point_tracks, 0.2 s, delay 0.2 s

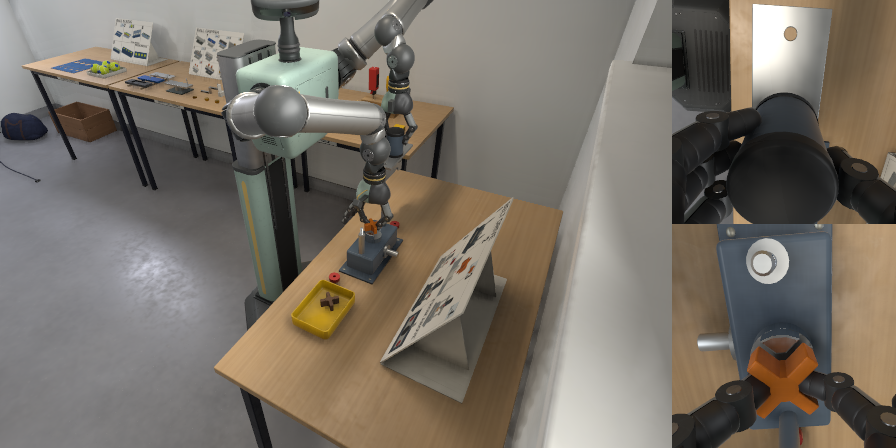R 106 -1 1159, 3 80 61, -86 -29 42, 11, tips 0 -16 143, 23 80 145, 0 13 145, -23 78 145. L 183 -267 1250, 3 80 60, 86 29 -42, 47, tips 0 32 145, 23 -23 147, 0 -32 146, -23 -22 147. Base. Camera 1625, -3 -80 -60
0: (373.0, 186.9, 1.086)
1: (376.9, 224.1, 1.152)
2: (367.1, 221.0, 1.165)
3: (0.000, -0.016, 0.143)
4: (0.023, 0.080, 0.145)
5: (0.000, 0.013, 0.145)
6: (-0.023, 0.078, 0.145)
10: (396.8, 98.4, 1.178)
11: (404.4, 138.9, 1.236)
12: (384.3, 134.5, 1.264)
13: (0.000, 0.032, 0.145)
14: (0.023, -0.023, 0.147)
15: (0.000, -0.032, 0.146)
16: (-0.023, -0.022, 0.147)
base: (0.000, 0.000, 0.000)

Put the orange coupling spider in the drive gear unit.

0: (373.4, 188.9, 1.090)
1: (375.5, 225.3, 1.158)
2: (369.2, 223.3, 1.166)
3: (0.000, 0.011, 0.128)
4: (0.023, 0.079, 0.145)
5: (0.000, -0.027, 0.117)
10: (396.8, 97.4, 1.176)
11: (402.1, 137.4, 1.237)
12: (386.5, 134.1, 1.259)
13: (0.000, -0.003, 0.130)
14: (0.023, -0.002, 0.139)
15: (0.000, -0.009, 0.139)
16: (-0.023, -0.002, 0.139)
